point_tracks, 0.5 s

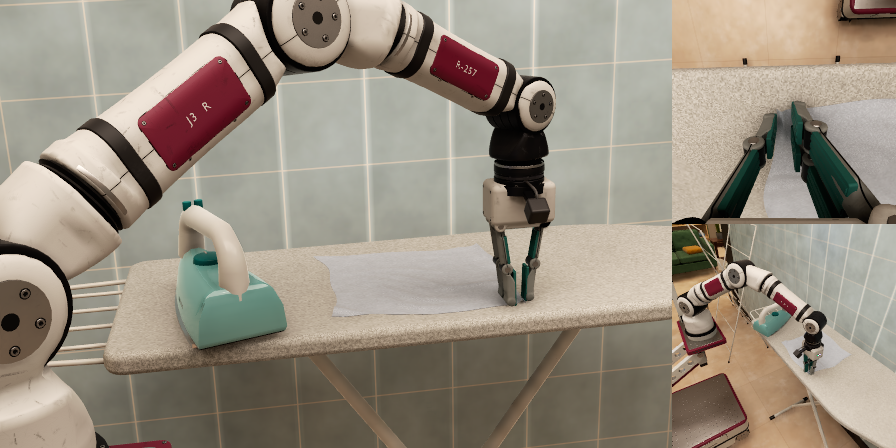R 242 84 1126, 5 96 28, -99 8 -9, 15. Camera 1302, -5 -96 -28
0: (517.6, 199.4, 1.092)
1: (529.1, 285.1, 1.127)
2: (503.8, 287.3, 1.124)

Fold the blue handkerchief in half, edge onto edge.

0: (509.1, 201.7, 1.092)
1: (516.9, 287.9, 1.126)
2: (499.8, 289.3, 1.124)
